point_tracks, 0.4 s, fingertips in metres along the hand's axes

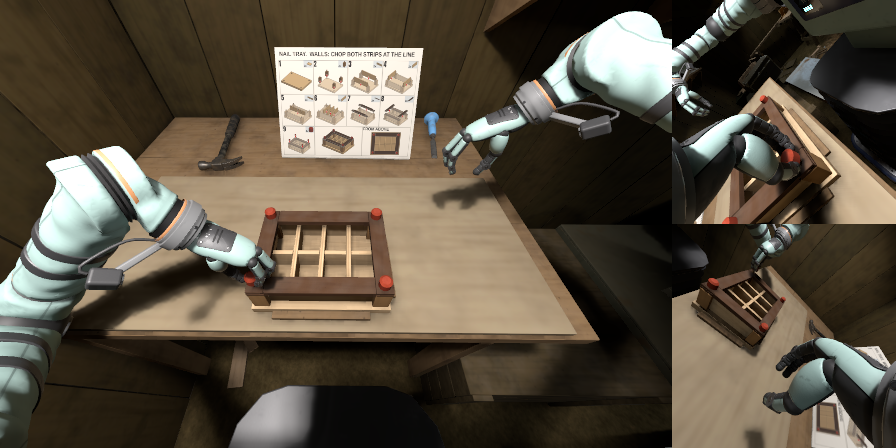R 244 -105 439, 0 63 78, -98 -14 11, 32, tips 13 17 104, 20 61 105, 5 61 105. L -137 85 369, 0 63 78, -100 0 1, 14, tips 12 -26 104, 20 -52 106, 5 -55 105. Base. Head 1 42. Camera 459, 0 -63 -78
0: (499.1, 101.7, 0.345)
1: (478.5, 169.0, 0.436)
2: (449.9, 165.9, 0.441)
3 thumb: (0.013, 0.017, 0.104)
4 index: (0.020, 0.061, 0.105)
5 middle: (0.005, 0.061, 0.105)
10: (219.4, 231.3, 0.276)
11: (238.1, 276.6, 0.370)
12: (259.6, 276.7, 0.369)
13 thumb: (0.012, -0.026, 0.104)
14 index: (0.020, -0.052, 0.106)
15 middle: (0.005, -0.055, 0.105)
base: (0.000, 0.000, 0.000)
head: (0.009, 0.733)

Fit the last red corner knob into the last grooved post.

0: (499.0, 101.7, 0.345)
1: (478.5, 168.9, 0.436)
2: (449.8, 165.8, 0.442)
3 thumb: (0.013, 0.016, 0.104)
10: (221.5, 233.9, 0.281)
11: (243.9, 278.1, 0.374)
12: (256.2, 278.1, 0.374)
13 thumb: (0.014, -0.035, 0.102)
14 index: (0.020, -0.047, 0.104)
15 middle: (0.005, -0.050, 0.104)
head: (0.011, 0.733)
